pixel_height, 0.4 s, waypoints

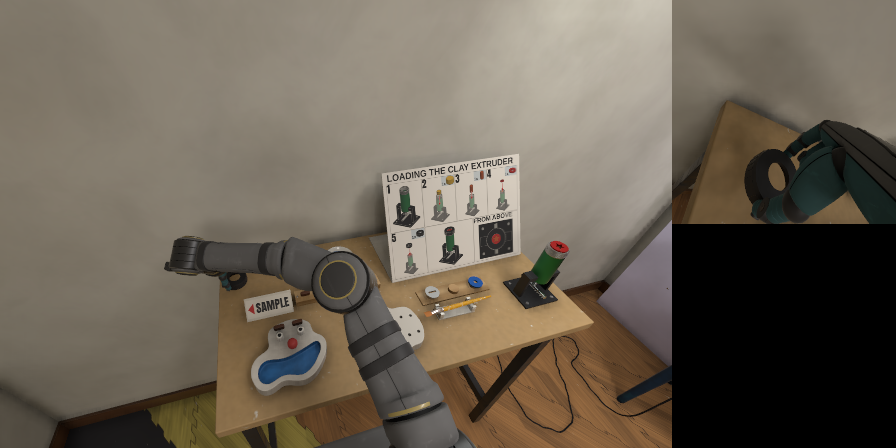R -258 604 504, 0 100 0, 28 0 96, 34, tips 13 7 105, 12 70 105, 5 38 53. Base. Camera 667, 0 64 76, 100 0 0

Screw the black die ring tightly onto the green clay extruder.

R226252150500500500485t501518498i501483498m500500500 B500500500
